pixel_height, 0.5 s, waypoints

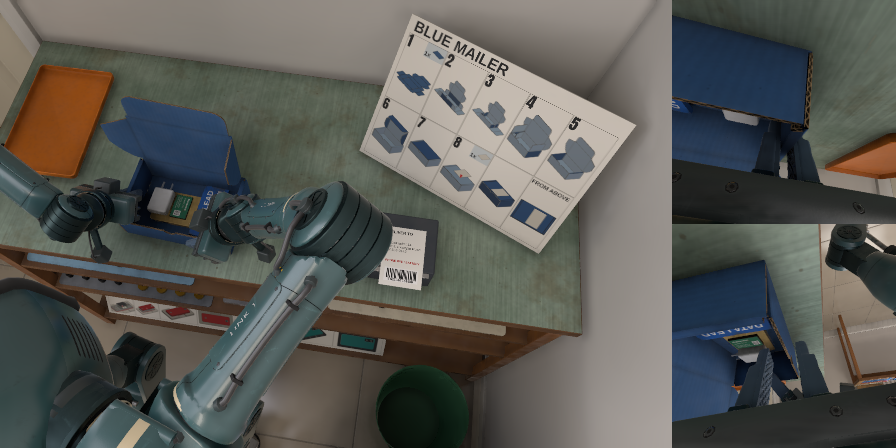R -246 904 373, -60 78 19, -23 7 -97, 26. L -390 937 471, 14 79 60, -98 0 22, 9. Base. Camera 984, 1 92 40, 100 -1 0

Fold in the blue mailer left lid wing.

R186238042499499498500 L132194044500501500491 B500500500
